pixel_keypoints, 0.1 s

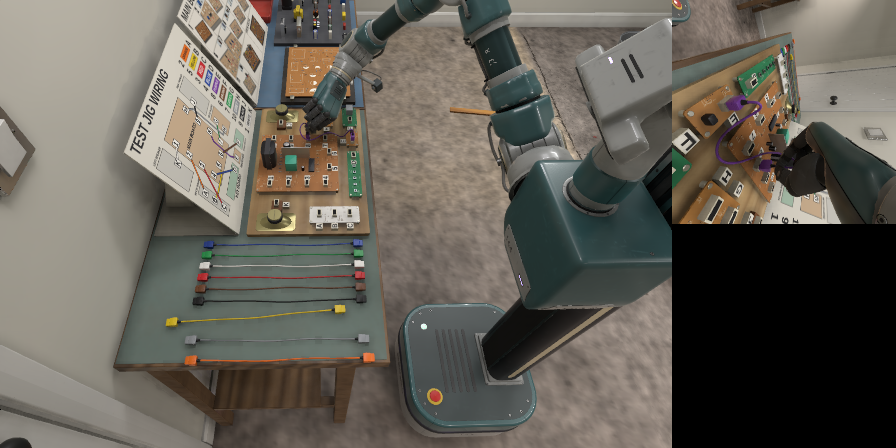R -70 -249 1026, -70 46 55, 3 78 -62, 0, tips 16 42 122, 18 50 123, 6 44 70, -10 40 63, -21 40 57. Base. Camera 1550, 1 -57 -82

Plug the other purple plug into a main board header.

R505310500t502516493i503485493m500500497r500500497l500500498 B500500500
